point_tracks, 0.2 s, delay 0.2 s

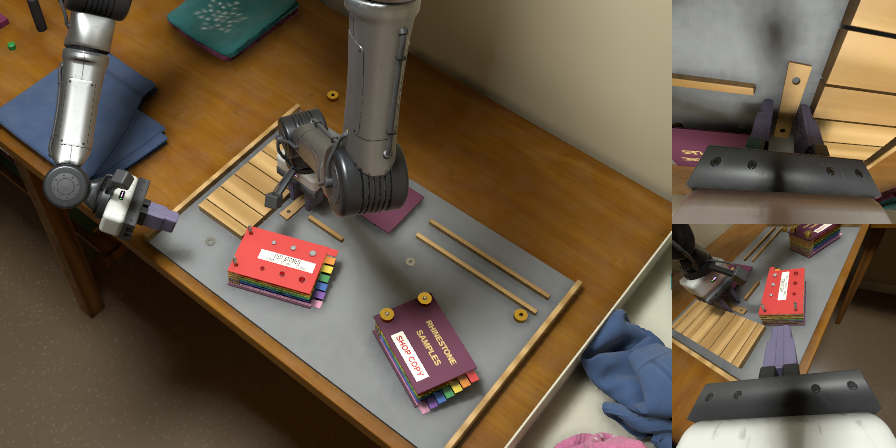R -279 -5 1523, 92 33 23, -15 80 -58, 0. L -55 -53 1690, 0 59 81, -74 -54 40, 28. Base. Camera 2185, 0 -58 -81
0: (98.1, 196.1, 1.496)
1: (169.6, 215.3, 1.529)
2: (166.6, 224.9, 1.518)
10: (303.5, 152.3, 1.593)
11: (296.1, 187.7, 1.699)
12: (314.7, 201.3, 1.680)
base: (0.000, 0.000, 0.000)

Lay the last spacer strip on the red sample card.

0: (98.0, 196.2, 1.496)
1: (169.6, 215.4, 1.529)
2: (166.6, 225.0, 1.517)
10: (303.7, 153.9, 1.594)
11: (301.3, 192.6, 1.695)
12: (309.1, 198.4, 1.687)
